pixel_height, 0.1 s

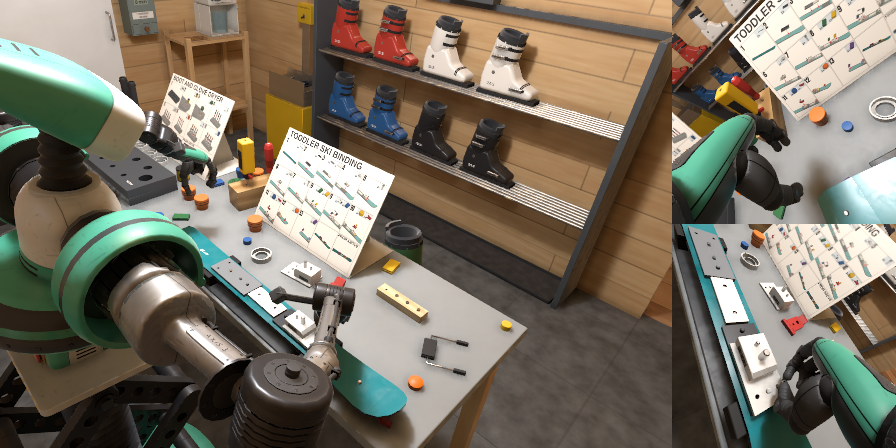R 9 746 703, -5 100 0, 9 1 100, 0, tips 18 40 106, 18 60 107, 7 45 64, -10 42 57, -22 41 52. L -349 646 1139, 0 100 0, -71 0 -71, 52, tips 15 -13 124, 24 -80 125, 6 -80 126, -10 -40 66, -21 -39 59. Base. Camera 817, 3 55 83, 100 -5 0

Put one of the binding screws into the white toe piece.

R322333066500500500501t500502499i500497499m500500500r500499501l500500500 L199185170500500500501t500500500i500501500m500499500l500500500 B500500500
